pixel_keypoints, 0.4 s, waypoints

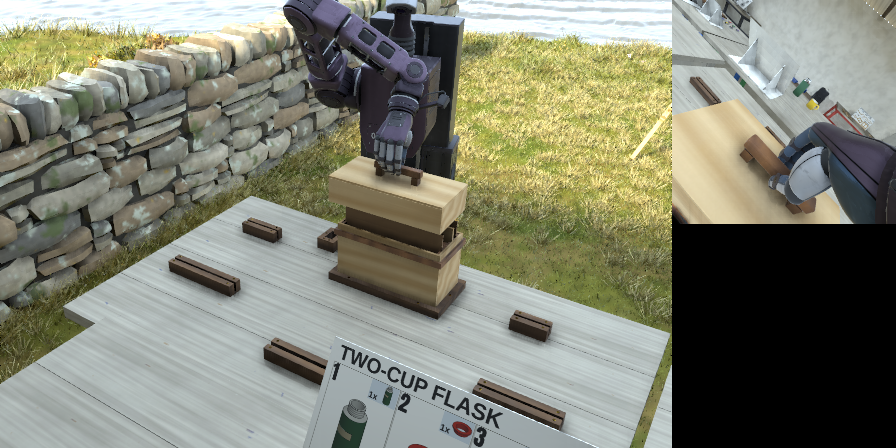R 130 -117 1415, -1 91 41, -39 38 -84, 9, tips 13 27 104, 17 50 105, 4 48 105, -10 46 102, -22 45 91. Base. Camera 893, 1 -87 -49

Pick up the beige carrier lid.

R567349516567428513564432518t499540475i499476487m500489495r501492496l502497499 B500500500
